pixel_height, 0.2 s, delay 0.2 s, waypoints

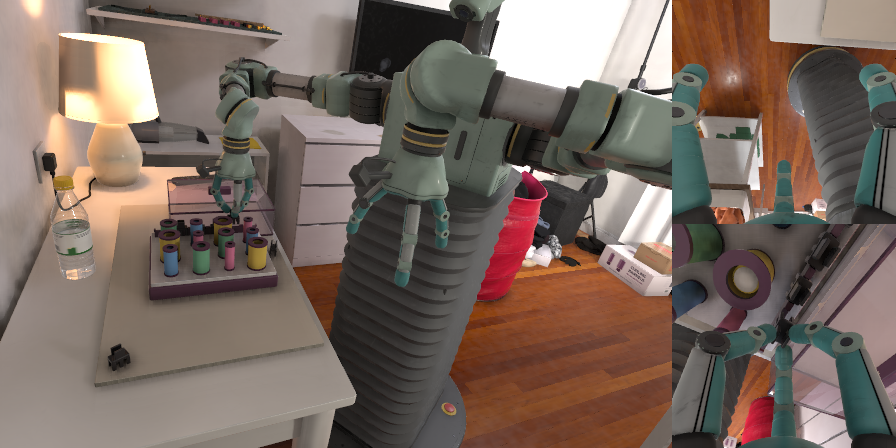R -190 441 893, -1 100 0, -37 0 93, 14, tips 0 -17 145, 13 7 145, -12 7 144. L 135 285 524, 0 100 0, -82 0 57, 142, tips 0 82 147, 71 -41 147, -71 -41 147. Base. Camera 553, 6 45 89, 99 -14 0

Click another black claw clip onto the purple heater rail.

R233210108493510499486t500508497i489495495m509495494 L398245269500500500500 B500500500
